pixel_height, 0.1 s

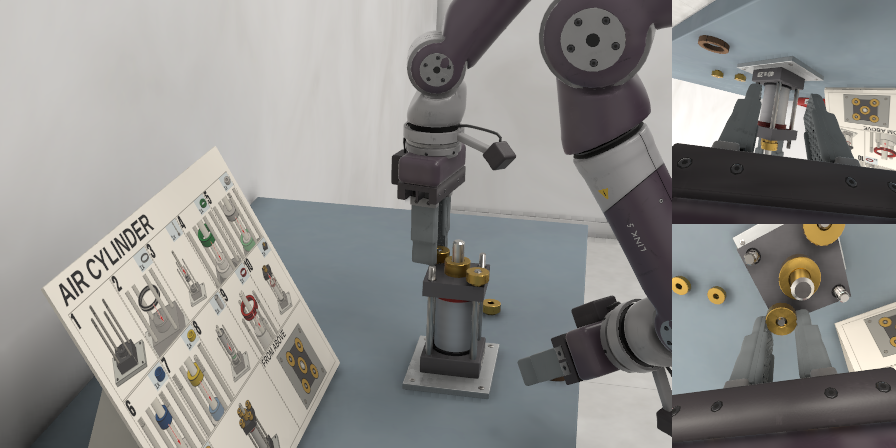R 116 492 1238, 1 100 -1, -44 0 -90, 25. L 232 553 1062, -43 58 69, -85 0 -53, 42. Base. Camera 633, 0 35 94, 100 -1 0

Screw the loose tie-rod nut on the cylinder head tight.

R432246141501562499475 L549363080500500500500 B500500500
